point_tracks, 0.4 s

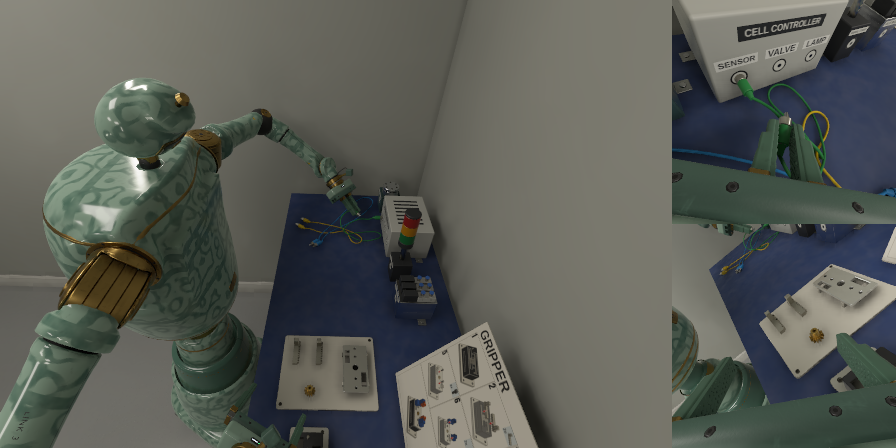R -124 377 638, 22 -17 96, 87 47 -12, 110. L 76 -51 1213, 58 82 0, -66 47 -58, 13. Base. Camera 835, 3 -75 -66
0: (245.7, 457.1, 0.523)
1: (248.5, 388.2, 0.646)
2: (301.9, 422.2, 0.630)
10: (336.7, 185.2, 1.213)
11: (351.7, 212.0, 1.204)
12: (357.0, 208.2, 1.223)
base: (0.000, 0.000, 0.000)

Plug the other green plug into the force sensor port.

0: (245.7, 457.1, 0.523)
1: (248.5, 388.3, 0.646)
2: (302.0, 422.3, 0.630)
10: (338.1, 180.3, 1.234)
11: (358.0, 202.6, 1.246)
12: (359.8, 199.9, 1.260)
